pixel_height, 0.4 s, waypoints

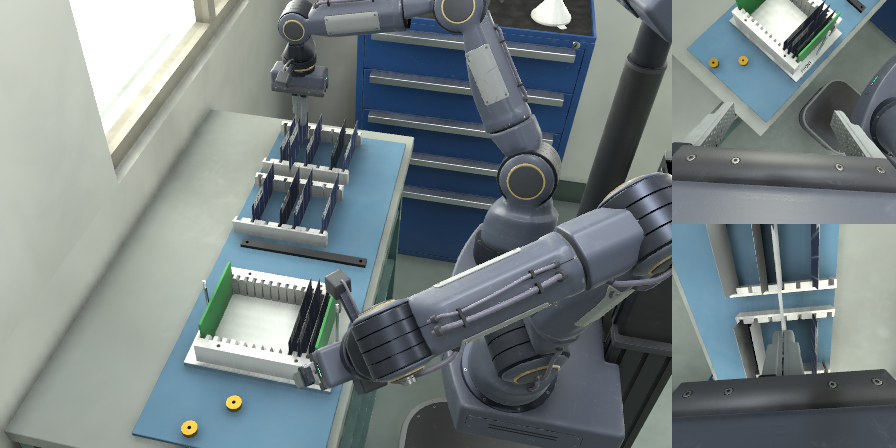R -71 870 1269, 0 100 -1, -97 0 22, 0. L 11 786 568, -23 85 48, 90 0 43, 110. Base. Camera 1058, 0 68 73, 100 0 0

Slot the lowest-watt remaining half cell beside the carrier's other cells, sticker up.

R298161188497500501500 L340363272 B500500500
